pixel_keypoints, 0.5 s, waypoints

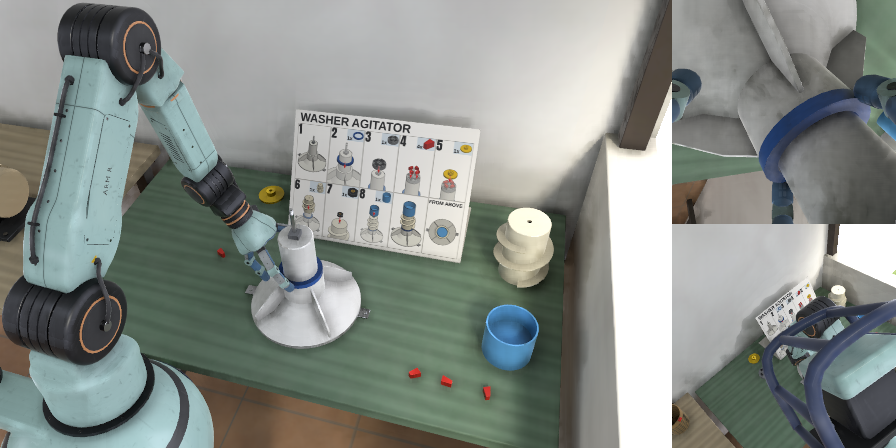R -101 95 1181, 56 70 44, 76 -24 -60, 109, tips 0 -68 147, 52 30 147, -52 29 146. Base. Camera 976, -7 -72 -69

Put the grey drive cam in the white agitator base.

R392470483390537494446535505t500499500i507504500m492505500 B500500500
